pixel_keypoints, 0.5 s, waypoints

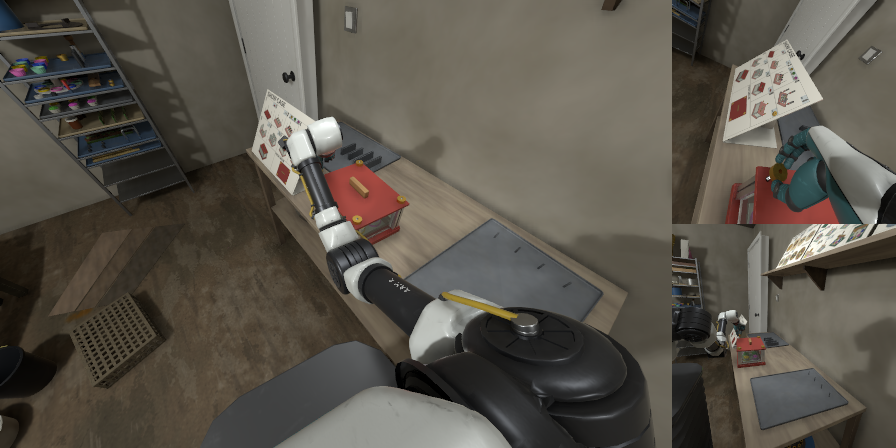R -56 -182 751, -2 57 82, -11 -82 57, 22, tips 14 28 124, 24 65 126, 6 65 125, -10 42 59, -21 40 54. Base. Camera 637, 1 -65 -76

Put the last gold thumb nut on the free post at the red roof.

R481376513483425518482418505t501505499i500498500m500498499r500500500l500500500 B500500500
